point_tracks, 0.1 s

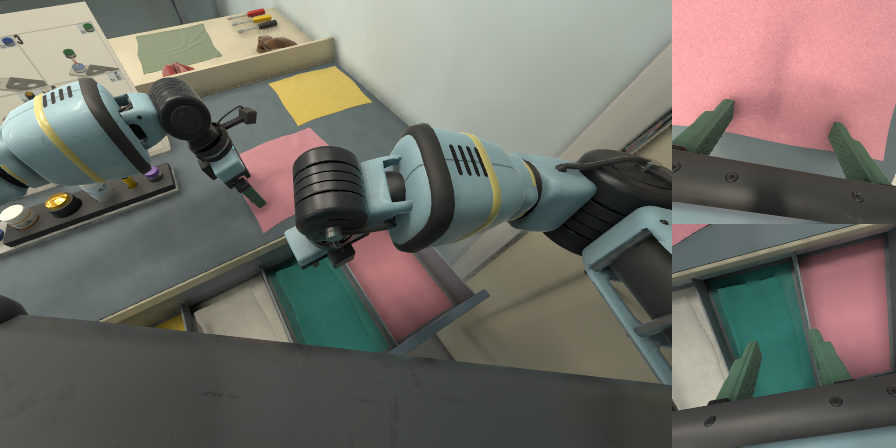R -11 50 437, -2 38 93, 88 -44 20, 50. L -193 -87 563, 21 42 88, 51 72 -47, 100. Base. Head 6 57. Camera 1242, 0 -54 -84
0: (328.4, 226.5, 0.326)
1: (310.7, 260.6, 0.430)
2: (346.0, 242.2, 0.444)
10: (216.2, 148.1, 0.457)
11: (259.6, 202.6, 0.535)
12: (240.9, 168.0, 0.591)
base: (0.000, 0.000, 0.000)
head: (0.099, 1.000)

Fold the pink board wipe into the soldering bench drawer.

0: (328.2, 226.5, 0.326)
1: (310.6, 260.5, 0.430)
2: (345.8, 242.1, 0.444)
10: (215.5, 139.4, 0.446)
11: (260.1, 195.7, 0.526)
12: (238.1, 162.3, 0.579)
head: (0.101, 0.998)
